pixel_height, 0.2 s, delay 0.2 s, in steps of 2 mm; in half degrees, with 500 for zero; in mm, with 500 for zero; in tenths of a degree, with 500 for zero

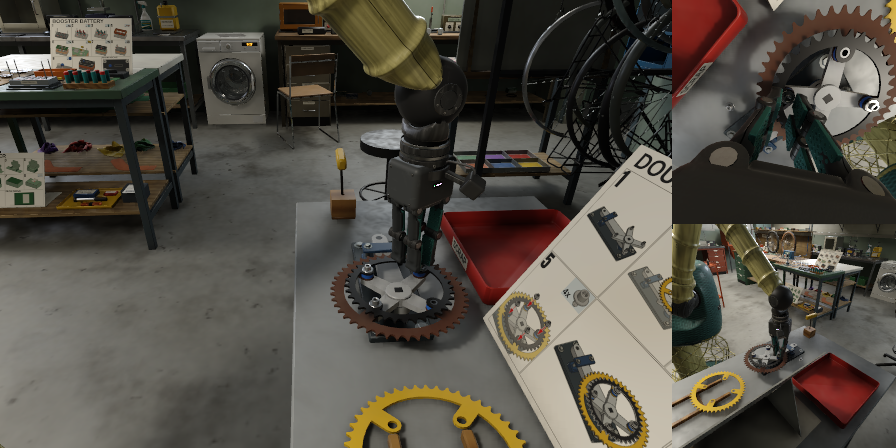R 116 347 543, 0 100 0, -78 0 -62, 17. Base. Camera 1312, 0 48 87, 100 0 0

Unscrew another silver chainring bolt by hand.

R421250483500609500500 B500500500
